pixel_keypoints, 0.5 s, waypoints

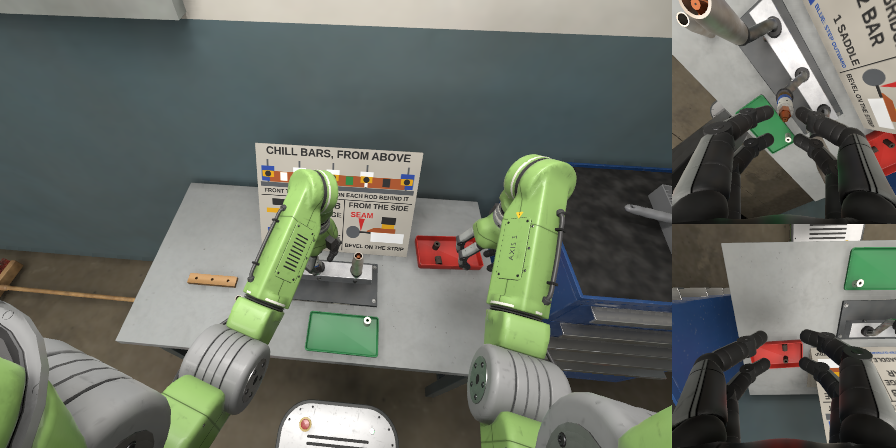R 319 79 694, 0 57 82, -100 -7 4, 35, tips 18 -26 146, 18 26 146, -18 26 146, -18 -25 146. L -42 86 762, 0 57 82, 66 -61 43, 24, tips 18 20 147, 18 -19 147, -18 -20 146, -18 20 147. Base. Head 5 55. Camera 1656, 0 -57 -82

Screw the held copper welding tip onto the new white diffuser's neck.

R663507500654552500625550500t500500500i500500500m500500500r500500500 L482505508485535511483557503i500500500m500501500r500500500 B500500500 E500500
